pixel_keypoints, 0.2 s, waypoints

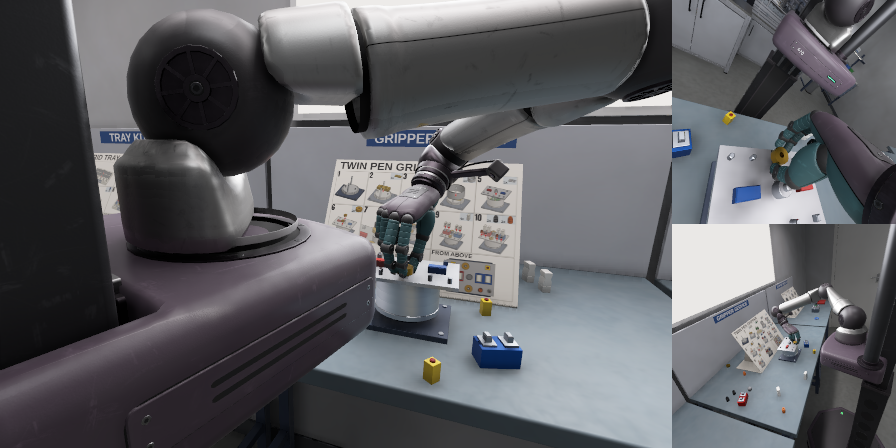R 112 68 573, -12 99 12, -71 0 -71, 22, tips 16 26 125, 24 64 126, 7 64 126, -10 40 66, -22 39 60. Base. Camera 311, 1 -97 -23

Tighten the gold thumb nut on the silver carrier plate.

R579451500572559490563561510t500515495i499495497m499496497r500500498l501500498 B500500500
